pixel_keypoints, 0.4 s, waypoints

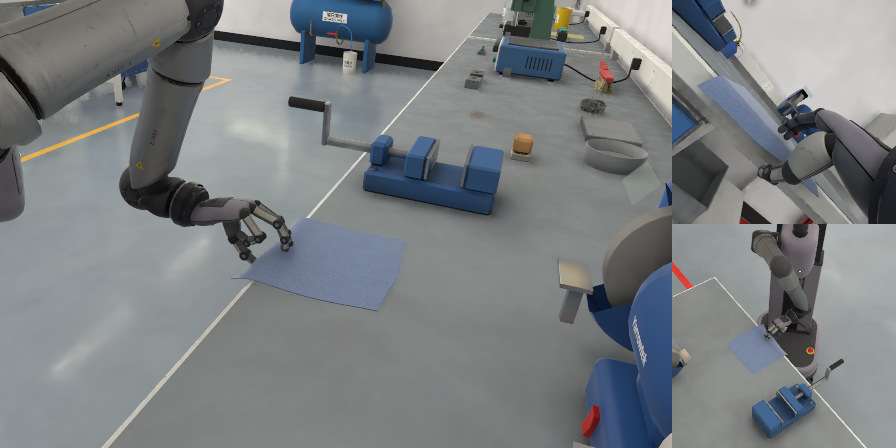R -96 39 795, 57 80 18, 77 -43 -47, 50, tips 13 8 104, 20 71 105, 5 70 105, -9 34 56. Camera 1197, 8 -89 -45

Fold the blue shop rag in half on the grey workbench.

R393441494426558494460530496t500500500i500499500m500499501r500500500
